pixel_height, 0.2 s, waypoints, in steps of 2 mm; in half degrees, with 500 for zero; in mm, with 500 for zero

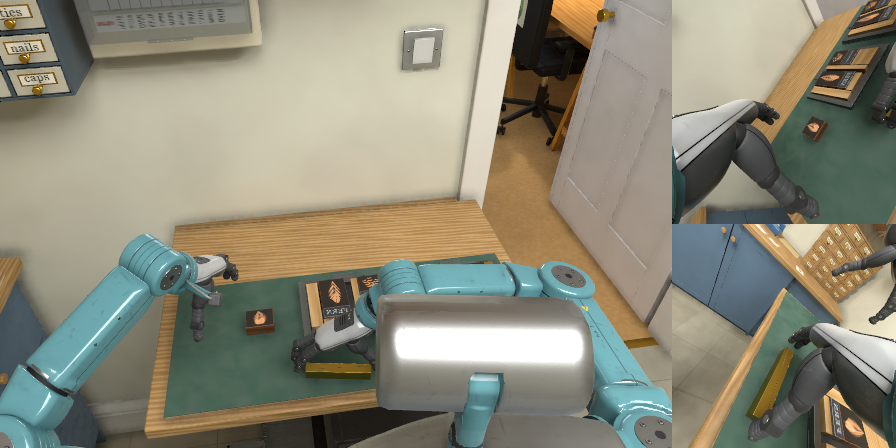R -19 810 581, -2 100 0, -100 -2 2, 96, tips 16 -24 116, 21 119 117, 4 119 117. L -228 694 630, 0 100 0, -23 0 -97, 96, tips 15 25 116, 21 -118 117, 5 -119 117. Camera 1729, -2 63 77, 100 3 0

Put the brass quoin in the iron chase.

R336369456t500500500i500499500m500500500 Lt500500500m500500499
